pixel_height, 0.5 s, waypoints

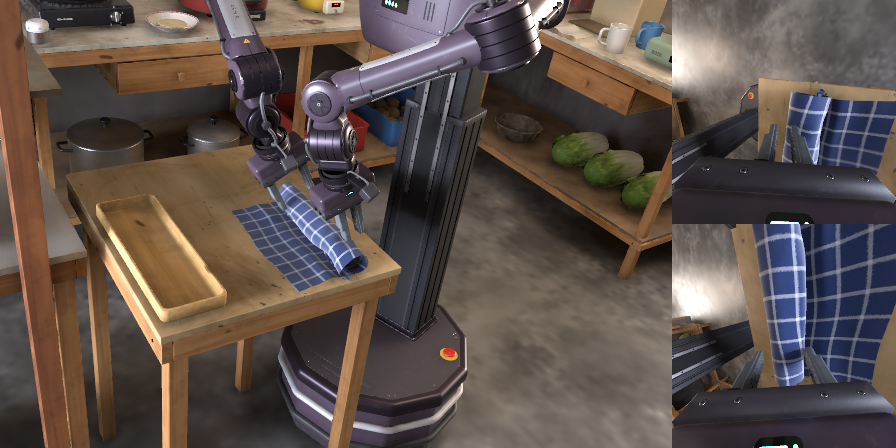R 8 719 1226, 39 89 24, -75 46 -47, 58. L 118 710 1102, 29 94 18, -80 35 -49, 18. Camera 774, 7 54 84, 99 -12 0

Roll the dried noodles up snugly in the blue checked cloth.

R294189065498500503500 L351229063500500500501
